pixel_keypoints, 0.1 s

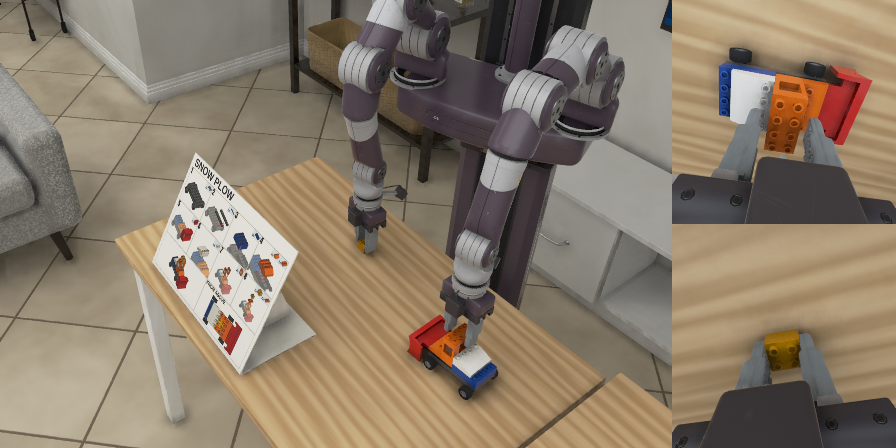R 74 46 1740, -1 77 64, -54 -54 65, 31. L 250 215 1396, -1 77 63, -65 -49 58, 44. Base. Camera 1159, 1 -77 -63

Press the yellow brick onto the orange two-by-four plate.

R530469500533532502524520498 L631594500612646499634671501 B500500500
